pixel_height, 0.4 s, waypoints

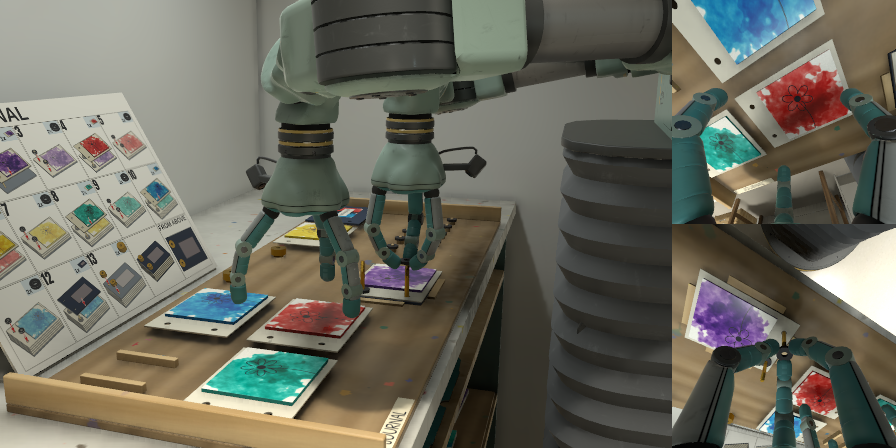R 92 257 898, 0 100 0, -32 0 -95, 14, tips 0 -15 146, 13 7 146, -14 8 146. L -34 257 772, -1 100 -1, 31 2 95, 131, tips 0 73 147, 64 -36 147, -63 -37 147. Base. Camera 325, 0 23 97, 100 0 0

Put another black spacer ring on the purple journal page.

R407259064500500500486t500503498i494498497m506498498 L305287068501500499499i501500500m500500500 B500500500
